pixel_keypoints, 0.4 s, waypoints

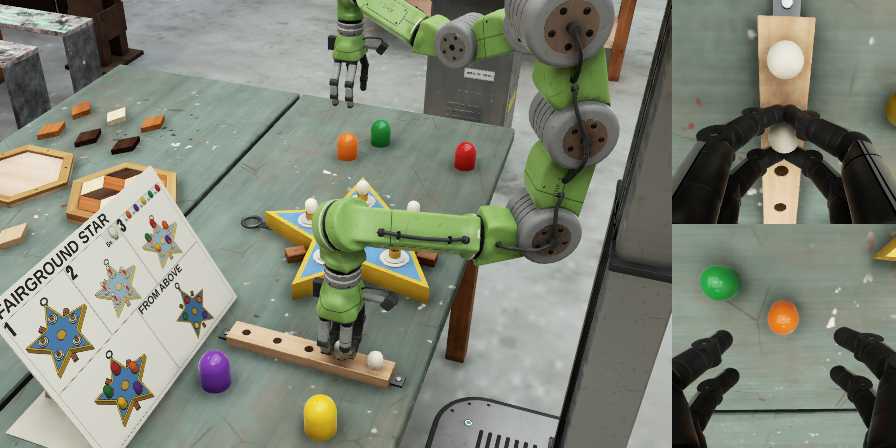R 33 -315 1801, 0 82 57, -34 53 -78, 82, tips 18 -49 147, 18 49 147, -18 49 147, -18 -49 147. L 10 208 1271, -1 82 57, -34 54 -77, 0, tips 19 5 147, 18 -6 147, -18 -4 146, -18 6 146. Base. Camera 941, 0 -82 -57

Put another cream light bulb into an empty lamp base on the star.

R513231500519290502505317498t500500500i500501500m500501500r500499500 L505576485503667486507655486t500484492i500523487m500522488r500480489 B500500500
